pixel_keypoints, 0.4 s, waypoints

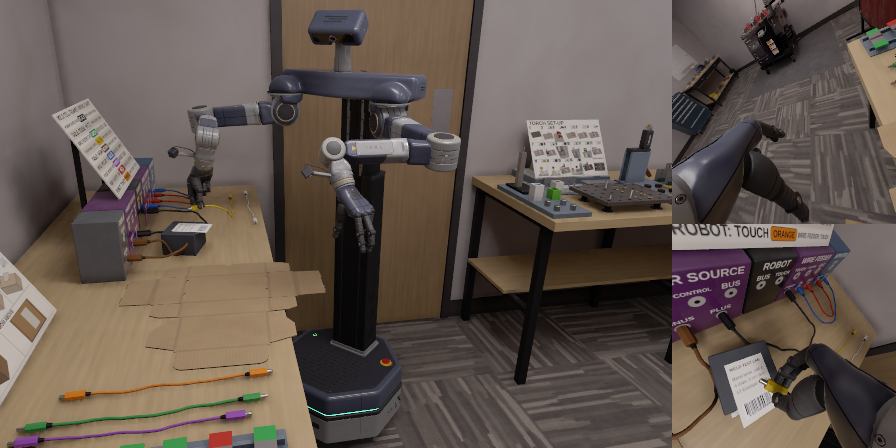R -454 -63 1640, 8 99 11, -55 -5 83, 10, tips 15 32 125, 23 57 125, 7 58 125, -10 42 56, -22 41 51. L 37 43 1282, -7 95 30, -65 -27 71, 96, tips 15 12 123, 24 -104 125, 6 -106 125, -10 -40 66, -21 -39 59. Base. Camera 667, 2 -94 -35

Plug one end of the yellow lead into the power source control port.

R333429494332484481333485479t502522492i499491496m499490495r500500501l501499501 L517456500499514500529534500t500500500i500498500m500499500r500500500l500500500 B500500500
